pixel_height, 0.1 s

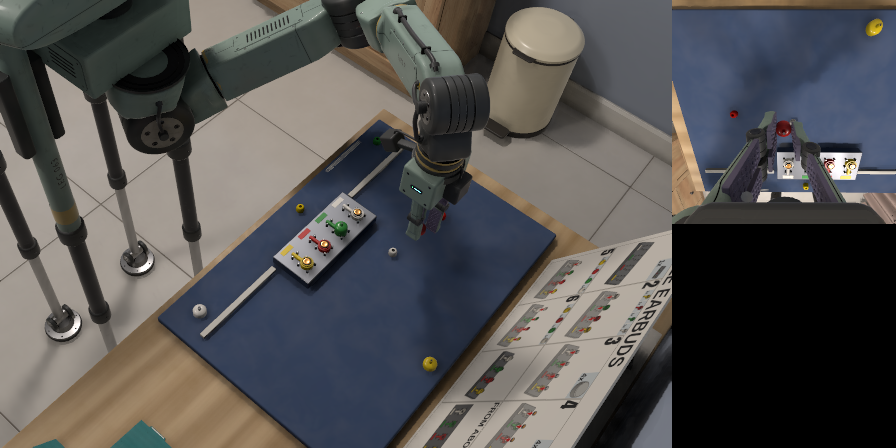R 193 905 638, 1 100 0, -64 1 -77, 18. Base. Camera 1006, 6 82 57, 100 -8 0

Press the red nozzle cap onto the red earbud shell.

R389223098500500501492
